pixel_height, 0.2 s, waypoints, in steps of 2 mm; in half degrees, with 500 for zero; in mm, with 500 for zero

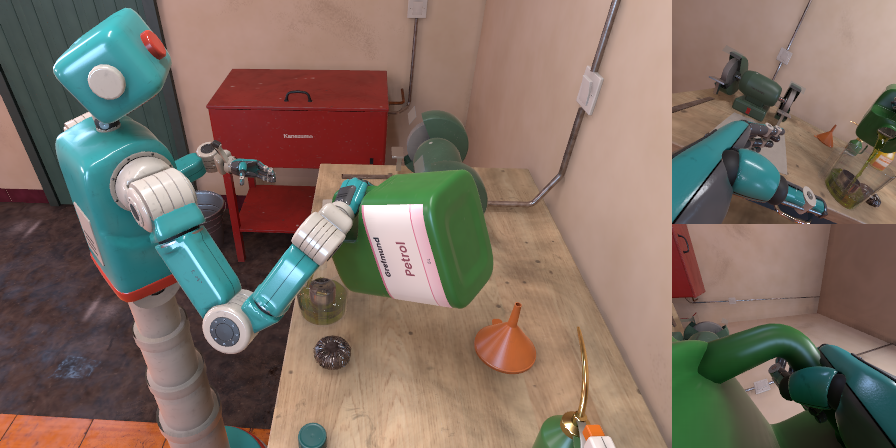R 51 455 681, 64 52 56, -3 -71 70, 0, tips 24 43 68, 13 23 47, 4 22 47, -6 19 44, -14 19 44. L -194 596 979, 42 12 -90, -91 3 -42, 63, tips 10 8 81, 14 -69 82, 3 -70 83, -8 -70 80, -19 -69 68. Camera 1657, -1 60 80, 100 1 0

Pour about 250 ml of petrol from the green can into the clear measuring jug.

R367196602498500499500t499504497i501507487m499507491r498509492l499508486 L257178531500500500500
